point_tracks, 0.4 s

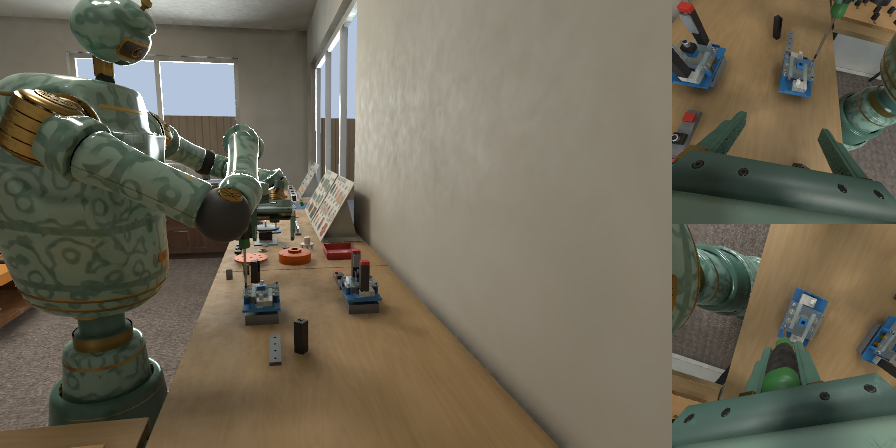R -219 23 970, -5 97 24, 72 -13 68, 29. L -186 36 1218, 7 83 -55, -99 1 -11, 100. Base. Camera 1216, 1 -98 -20
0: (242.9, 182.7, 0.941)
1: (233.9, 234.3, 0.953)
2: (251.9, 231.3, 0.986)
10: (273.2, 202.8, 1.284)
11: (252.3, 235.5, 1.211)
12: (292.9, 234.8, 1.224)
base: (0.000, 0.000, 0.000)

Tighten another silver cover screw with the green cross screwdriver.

0: (241.3, 187.8, 0.941)
1: (239.1, 237.8, 0.968)
2: (247.7, 237.4, 0.973)
